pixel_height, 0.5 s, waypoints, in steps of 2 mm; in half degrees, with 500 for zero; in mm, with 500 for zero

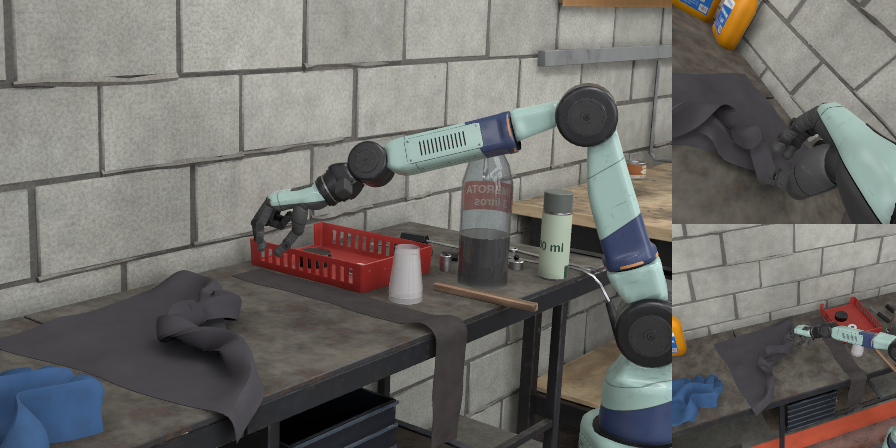R -107 452 1817, -34 94 4, -93 -34 10, 15, tips 15 32 124, 23 62 126, 7 62 125, -10 40 66, -21 39 59. Camera 1524, 1 22 98, 100 -2 0

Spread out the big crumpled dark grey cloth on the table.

R258255528502508512535t500482500i500518500m500518500l500500500
